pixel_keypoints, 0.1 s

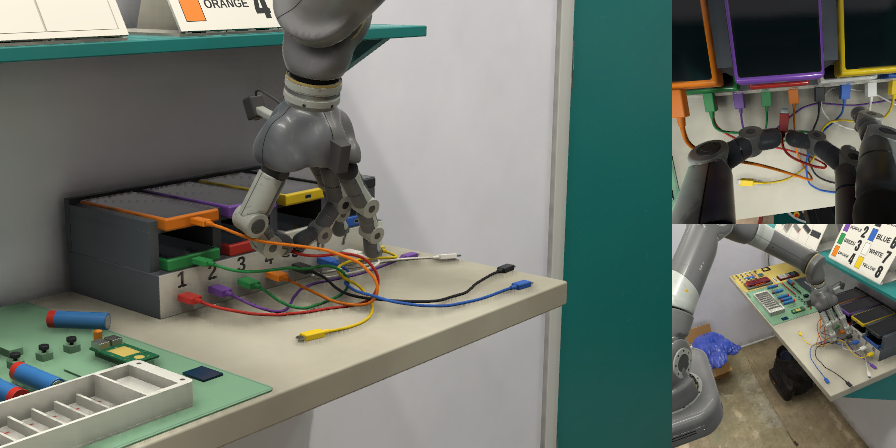R -49 28 1210, -13 89 44, 77 -19 61, 4, tips 0 -15 159, 30 96 176, 0 12 161, -30 96 176. Camera 352, -1 -98 -22

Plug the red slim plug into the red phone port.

R458392509438539509451534507t500512492i500498500m500480488r500499500
